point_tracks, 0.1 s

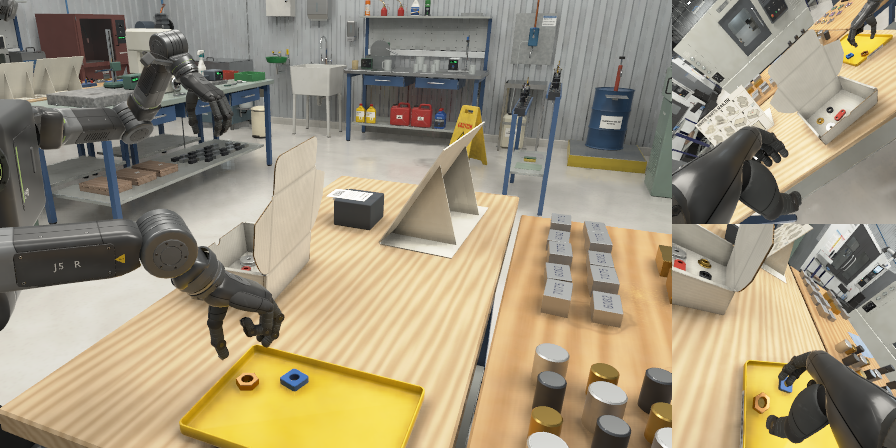R -139 180 795, -1 93 36, 82 -20 54, 50, tips 15 14 125, 24 80 125, 7 80 125, -10 40 66, -22 39 60. L -322 -235 1310, -1 93 36, -92 -15 37, 50, tips 14 -14 124, 21 -79 125, 4 -79 125, -12 -80 121, -27 -82 109. Base. Camera 538, 1 -93 -36
0: (238.5, 270.7, 0.752)
1: (221.1, 349.7, 0.776)
2: (263.7, 334.8, 0.814)
3: (0.015, 0.014, 0.125)
4: (0.024, 0.080, 0.125)
5: (0.007, 0.080, 0.125)
6: (-0.010, 0.040, 0.066)
7: (-0.022, 0.039, 0.060)
10: (201.8, 79.0, 1.266)
11: (194.4, 127.5, 1.323)
12: (217.6, 129.9, 1.297)
13: (0.014, -0.014, 0.124)
14: (0.021, -0.079, 0.125)
15: (0.004, -0.079, 0.125)
16: (-0.012, -0.080, 0.121)
17: (-0.027, -0.082, 0.109)
base: (0.000, 0.000, 0.000)

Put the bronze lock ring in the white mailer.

0: (239.9, 295.0, 0.767)
1: (222.6, 371.8, 0.791)
2: (264.5, 356.2, 0.829)
7: (-0.021, 0.039, 0.060)
10: (201.9, 79.0, 1.266)
11: (194.4, 127.5, 1.323)
12: (217.7, 129.9, 1.297)
13: (0.015, -0.014, 0.124)
